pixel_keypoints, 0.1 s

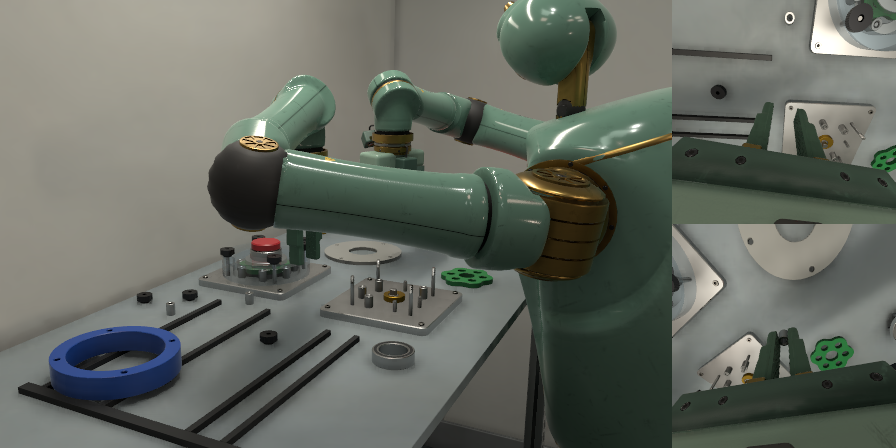R 96 -7 1206, 0 97 24, 78 -15 61, 12. L -45 43 1011, 1 97 24, 61 -19 77, 27. Base. Camera 1195, 0 -97 -24

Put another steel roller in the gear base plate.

R558393473553499477561497471 L433425500445541500424552500 B500500500
